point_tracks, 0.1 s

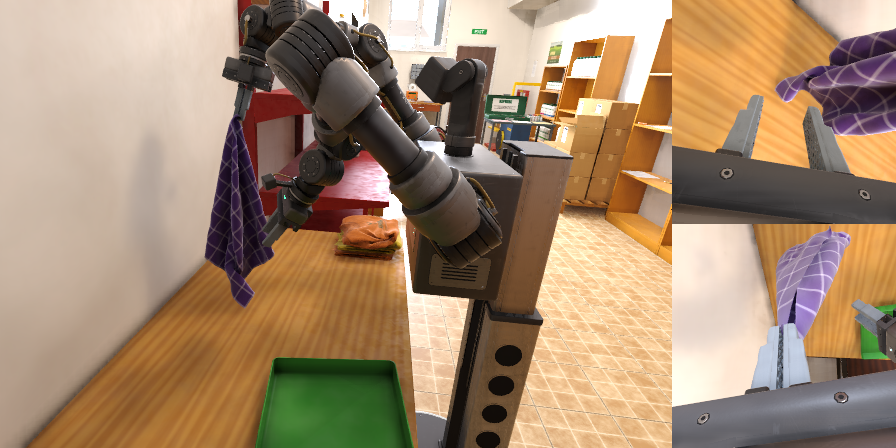R -235 -265 975, -28 94 18, 96 28 5, 2. L -155 25 923, -60 68 42, -14 -61 78, 39. Base. Camera 1414, 4 -93 -36
0: (250.7, 63.9, 0.953)
1: (234.1, 112.6, 0.974)
2: (242.9, 115.3, 0.976)
10: (297.0, 197.0, 0.872)
11: (267.4, 225.8, 0.945)
12: (267.7, 242.0, 0.900)
base: (0.000, 0.000, 0.000)

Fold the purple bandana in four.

0: (244.3, 62.8, 0.936)
1: (226.3, 111.9, 0.956)
2: (234.4, 114.6, 0.957)
10: (299.8, 204.5, 0.901)
11: (269.2, 230.6, 0.974)
12: (266.7, 245.7, 0.923)
base: (0.000, 0.000, -0.001)
